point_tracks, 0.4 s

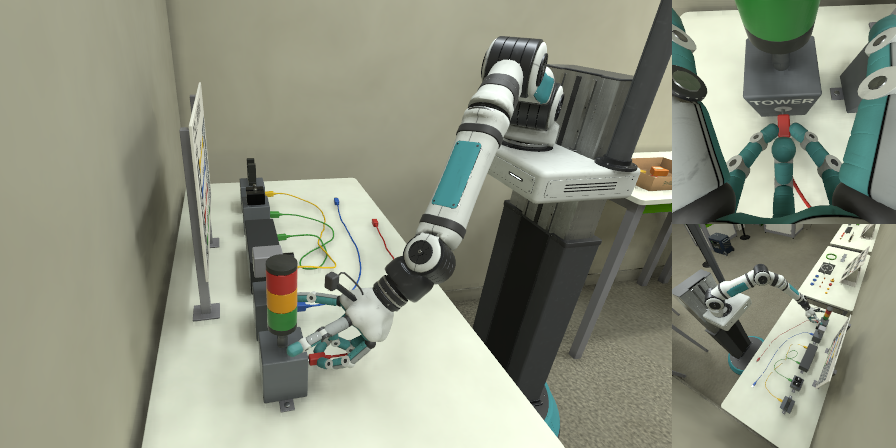R -26 228 738, -71 67 18, 42 21 88, 90, tips 0 -125 123, 111 -36 130, 9 10 147, 12 -17 93, -13 -5 146. Base. Camera 597, 5 -89 -46
0: (370.2, 309.0, 0.716)
1: (305.1, 354.6, 0.689)
2: (333.8, 350.7, 0.787)
3: (0.000, -0.125, 0.123)
4: (0.111, -0.036, 0.130)
5: (0.009, 0.010, 0.147)
6: (0.012, -0.017, 0.093)
7: (-0.013, -0.005, 0.146)
base: (0.000, 0.000, 0.000)

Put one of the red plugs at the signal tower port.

0: (367.2, 309.3, 0.714)
1: (304.0, 354.7, 0.694)
2: (329.2, 351.2, 0.779)
4: (0.112, -0.037, 0.130)
5: (0.001, 0.003, 0.141)
6: (0.012, -0.017, 0.094)
7: (-0.004, 0.000, 0.141)
